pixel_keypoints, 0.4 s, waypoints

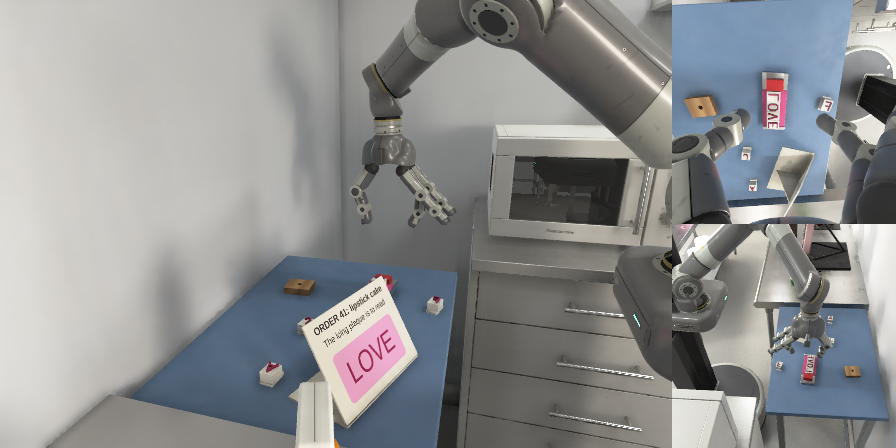R 115 -18 959, 5 96 29, 92 6 -39, 79, tips 0 -52 176, 30 123 159, 0 50 178, -30 121 160. Base. Camera 454, -2 -95 -30

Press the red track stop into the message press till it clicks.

done
